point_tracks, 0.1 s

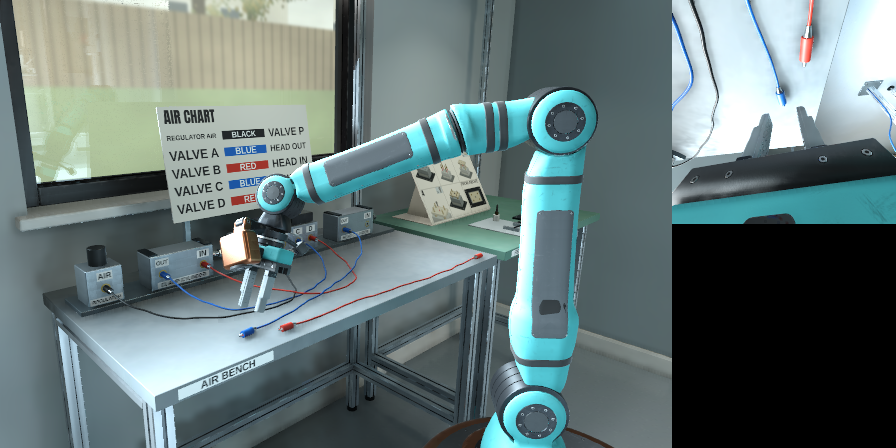R -169 160 1042, -25 96 -9, 80 16 -58, 36. Camera 483, 1 -97 -25
0: (267.0, 244.8, 1.052)
1: (241.7, 299.2, 1.058)
2: (261.3, 305.9, 1.025)

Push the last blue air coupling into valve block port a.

0: (265.4, 248.0, 1.049)
1: (240.0, 302.5, 1.054)
2: (259.7, 309.3, 1.022)
